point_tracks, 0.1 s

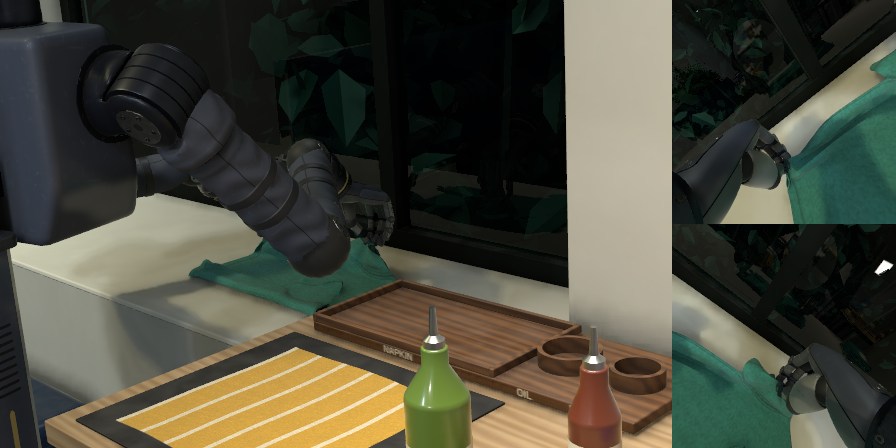R 57 28 2002, 19 91 37, 72 -39 57, 0, tips 17 47 120, 21 60 125, 4 53 124, -12 52 122, -28 53 109. L -134 21 2182, 24 88 40, -71 44 -55, 0, tips 12 -47 121, 17 -59 126, 3 -55 126, -12 -49 121, -28 -51 109. Base. Camera 652, -7 -96 -27
0: (354.2, 176.9, 1.957)
1: (362.8, 240.7, 1.996)
2: (370.6, 236.3, 2.007)
3: (0.017, 0.047, 0.120)
4: (0.021, 0.060, 0.125)
5: (0.004, 0.053, 0.124)
6: (-0.012, 0.052, 0.122)
7: (-0.028, 0.053, 0.109)
10: (250.3, 178.8, 2.133)
11: (263.0, 236.1, 2.176)
12: (270.6, 231.5, 2.187)
13: (0.012, -0.047, 0.121)
14: (0.017, -0.059, 0.126)
15: (0.003, -0.055, 0.126)
16: (-0.012, -0.049, 0.121)
17: (-0.028, -0.051, 0.109)
base: (0.000, 0.000, 0.000)

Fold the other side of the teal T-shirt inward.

0: (344.9, 175.2, 1.943)
1: (355.1, 238.9, 1.983)
2: (363.0, 234.2, 1.995)
3: (0.020, 0.069, 0.108)
4: (0.020, 0.040, 0.117)
5: (0.004, 0.047, 0.120)
6: (-0.013, 0.052, 0.122)
10: (246.0, 179.4, 2.127)
11: (260.0, 236.0, 2.172)
12: (267.5, 231.2, 2.183)
13: (0.020, -0.070, 0.107)
14: (0.020, -0.038, 0.117)
15: (0.005, -0.045, 0.121)
